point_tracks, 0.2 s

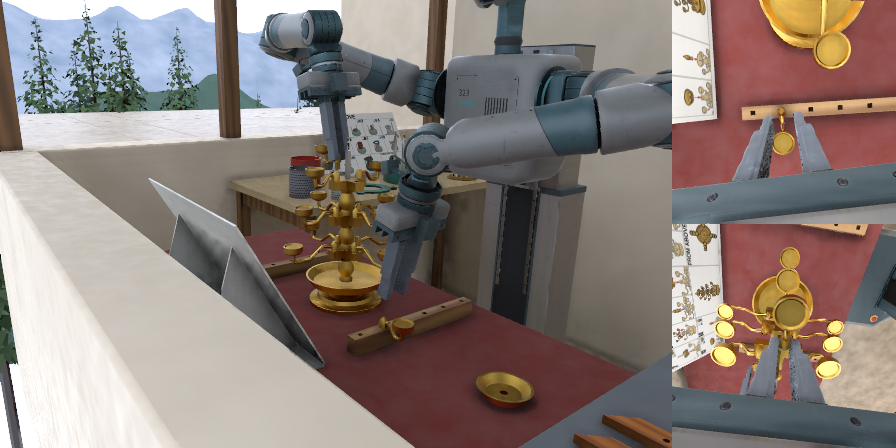R 6 -144 1105, 13 99 7, 81 -15 56, 15. L 99 112 927, -17 87 45, 76 -17 62, 28. Base. Camera 463, 1 -96 -26
0: (329.9, 95.5, 1.097)
1: (330.8, 154.2, 1.095)
2: (344.4, 152.9, 1.115)
10: (408.1, 227.5, 0.873)
11: (401.3, 284.0, 0.942)
12: (382.2, 290.8, 0.912)
base: (0.000, 0.000, 0.000)

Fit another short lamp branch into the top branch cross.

0: (332.1, 99.4, 1.082)
1: (335.9, 158.6, 1.084)
2: (343.8, 157.8, 1.095)
10: (402.3, 242.7, 0.882)
11: (397.0, 297.9, 0.951)
12: (376.6, 304.1, 0.923)
